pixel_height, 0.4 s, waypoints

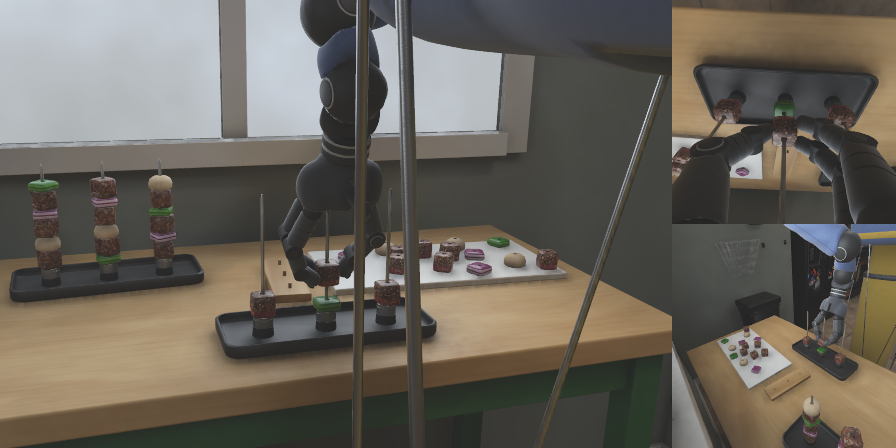R -5 313 943, -10 93 35, -96 0 -29, 26, tips 0 -25 176, 15 24 177, -15 24 178. Camera 414, 0 26 97, 100 -2 0

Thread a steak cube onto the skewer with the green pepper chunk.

R327280078501500501506t500497499i500504500m500504500
